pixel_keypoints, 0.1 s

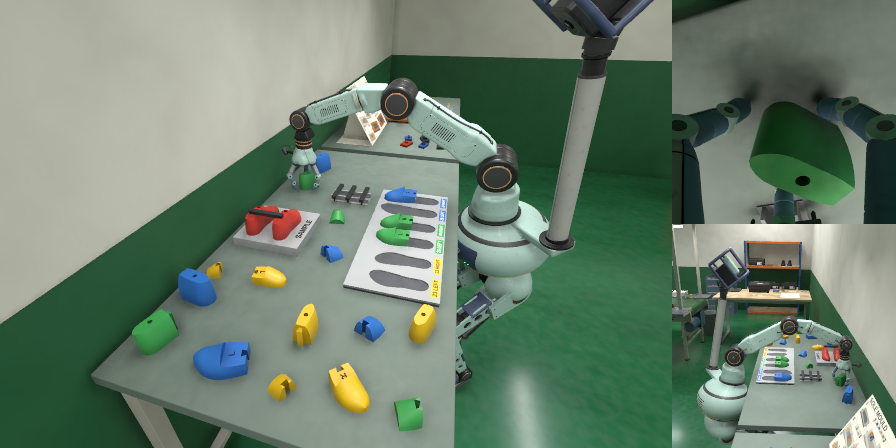R -121 -159 1334, -2 84 54, 88 -25 41, 67, tips 0 -41 147, 36 20 147, -36 21 147. Base. Camera 598, -1 -84 -54

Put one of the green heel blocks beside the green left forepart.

R467395500459441501477435498t500503500i497499500m502499500
